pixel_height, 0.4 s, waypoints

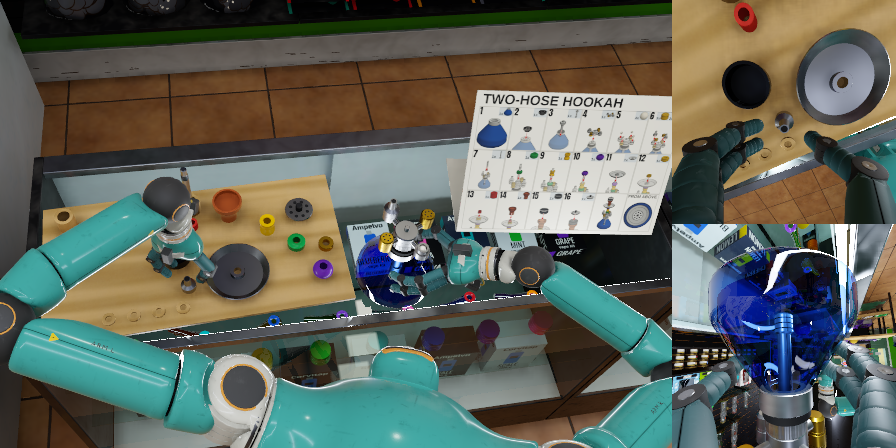R 210 1103 634, -86 42 28, -31 2 -95, 90, tips 0 -52 146, 12 62 148, -12 49 147. L -197 1119 595, 0 100 0, 95 0 -32, 44, tips 0 31 145, 12 -30 146, -12 -30 146. Base. Camera 1190, 6 84 54, 100 -7 0

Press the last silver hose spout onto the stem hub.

R404258078499499499485t500517500i500486502m500486499 L187279038500500500501t500500500i500500500m500500500 B500500500
